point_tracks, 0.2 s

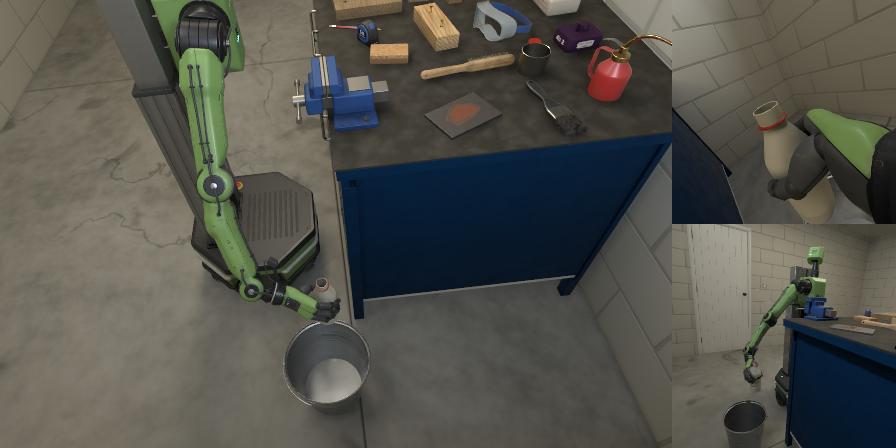R -14 202 1257, 74 -7 67, 57 59 -57, 46, tips 15 13 124, 21 72 125, 4 77 125, -13 80 121. Camera 1644, -8 -62 -78
0: (295.7, 303.2, 1.177)
1: (323.3, 287.3, 1.276)
2: (336.6, 303.2, 1.238)
3: (0.015, 0.013, 0.124)
4: (0.021, 0.072, 0.125)
5: (0.004, 0.077, 0.125)
6: (-0.013, 0.080, 0.121)

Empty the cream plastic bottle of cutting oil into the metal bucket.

0: (297.6, 308.2, 1.196)
1: (325.9, 293.6, 1.291)
2: (336.1, 305.7, 1.262)
3: (0.018, 0.047, 0.116)
4: (0.020, 0.053, 0.120)
5: (0.004, 0.065, 0.122)
6: (-0.012, 0.073, 0.121)
